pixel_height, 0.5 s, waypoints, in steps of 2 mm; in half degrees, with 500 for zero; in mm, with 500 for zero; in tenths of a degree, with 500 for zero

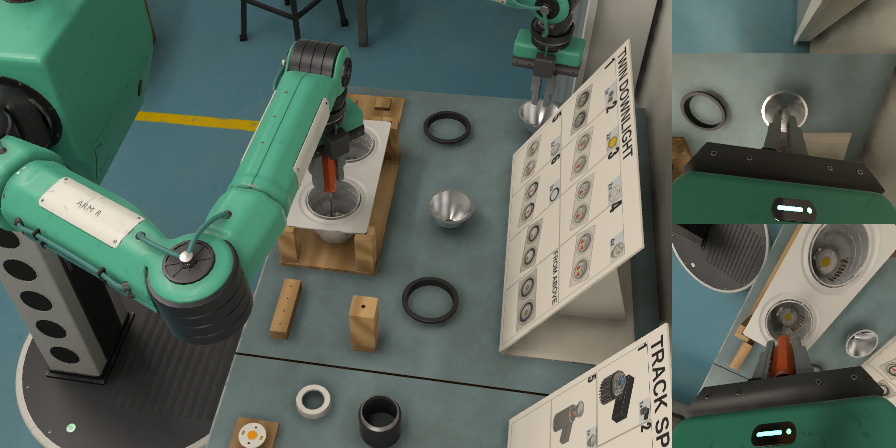R -70 918 929, -1 100 2, 84 0 54, 25. L 300 987 1172, 0 100 0, 93 0 -36, 9. Base. Camera 1868, -5 74 67, 100 6 0

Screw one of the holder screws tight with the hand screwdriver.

R326175476500490499475 L541096440500500500501 B500500499
